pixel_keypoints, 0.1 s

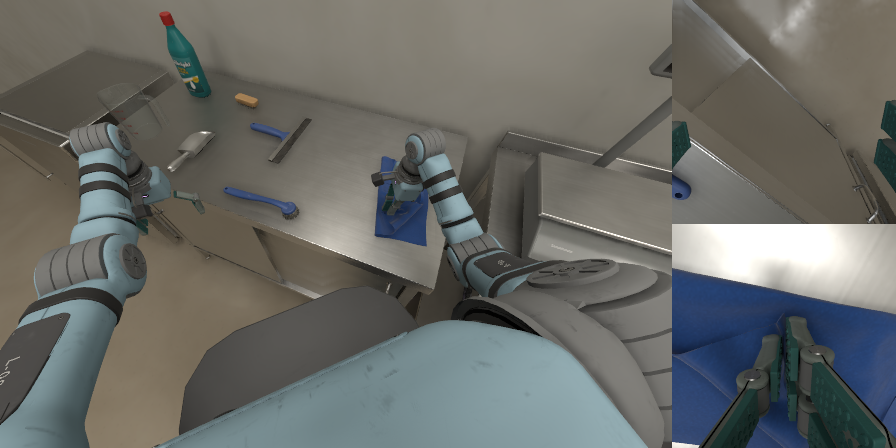R 154 -43 712, -10 49 87, -5 -87 49, 2. L -396 -11 627, 0 53 85, -93 32 -20, 120. Camera 601, 0 -53 -85

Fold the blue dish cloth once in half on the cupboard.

R568435500554483498553469503
